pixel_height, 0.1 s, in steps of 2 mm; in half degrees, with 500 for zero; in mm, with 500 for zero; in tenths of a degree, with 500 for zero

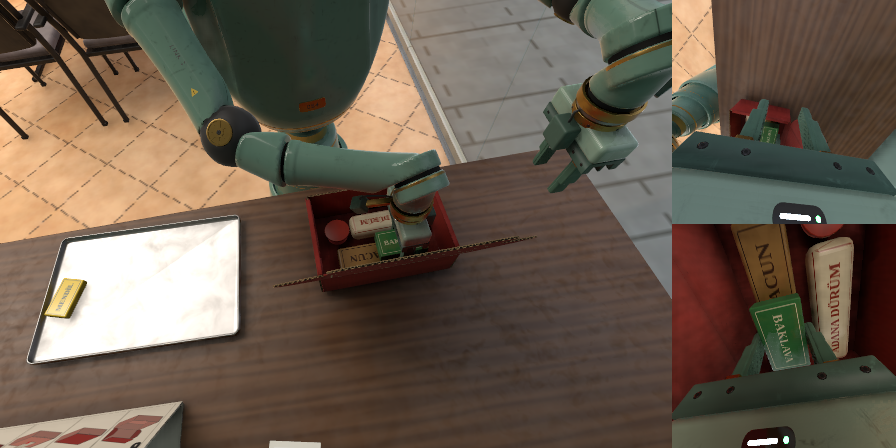R 98 625 318, 0 100 0, -18 0 98, 55. L 308 441 340, 0 100 4, 17 4 -98, 43. Base. Camera 1482, -4 86 50, 100 5 0

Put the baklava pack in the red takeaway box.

R400241427500500500497 L549170521 B500500500
